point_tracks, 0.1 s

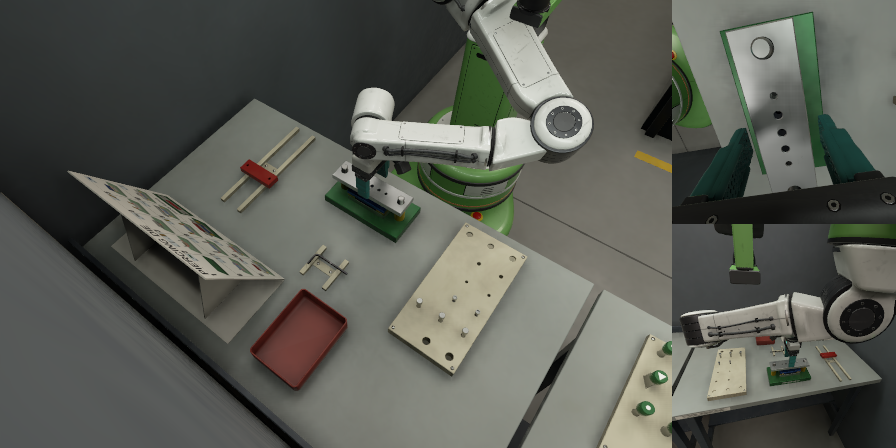R 87 -100 1097, 6 53 85, -61 69 -39, 65. Base. Camera 993, -6 -53 -85
0: (372.2, 146.9, 0.995)
1: (382.2, 169.1, 1.113)
2: (361.4, 192.8, 1.080)
base: (0.000, 0.000, 0.000)

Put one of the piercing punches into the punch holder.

0: (377.2, 150.7, 0.963)
1: (387.0, 173.0, 1.081)
2: (365.8, 197.6, 1.048)
